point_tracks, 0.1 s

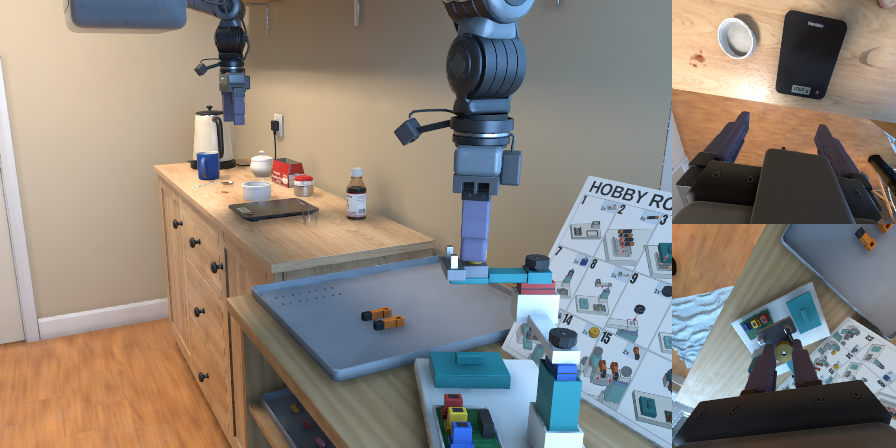R 164 27 728, 0 97 26, 29 -25 92, 25. L -279 -287 1672, 0 97 26, 42 24 -88, 94. Base. Camera 441, 0 -97 -26
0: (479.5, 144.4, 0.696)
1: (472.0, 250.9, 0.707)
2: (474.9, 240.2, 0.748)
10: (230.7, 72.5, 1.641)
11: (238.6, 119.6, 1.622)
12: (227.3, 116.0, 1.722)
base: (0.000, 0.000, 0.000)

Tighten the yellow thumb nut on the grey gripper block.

0: (479.6, 144.4, 0.696)
1: (471.5, 252.9, 0.699)
2: (475.7, 238.6, 0.755)
10: (230.7, 72.5, 1.641)
11: (238.6, 119.6, 1.622)
12: (227.2, 116.0, 1.722)
